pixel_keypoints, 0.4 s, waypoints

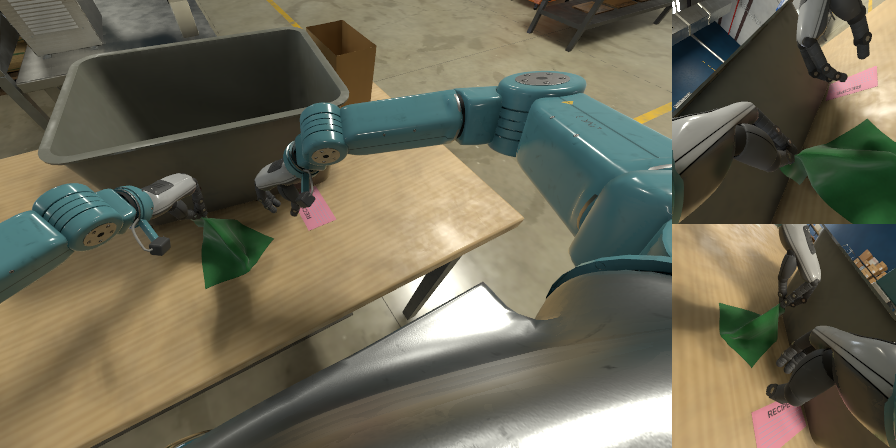R -110 -33 581, 5 58 82, -93 -26 25, 30, tips 15 24 124, 21 69 126, 4 70 126. L -283 -27 577, 3 37 93, -29 89 -34, 0, tips 11 -40 124, 21 -45 124, 4 -51 125. Head -27 55. Camera 564, 0 -57 -82

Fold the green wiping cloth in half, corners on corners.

R429426491459487498433487487t499499500i500500500m500500500 L333430511361489498369474504t505486495i499507497m501504498
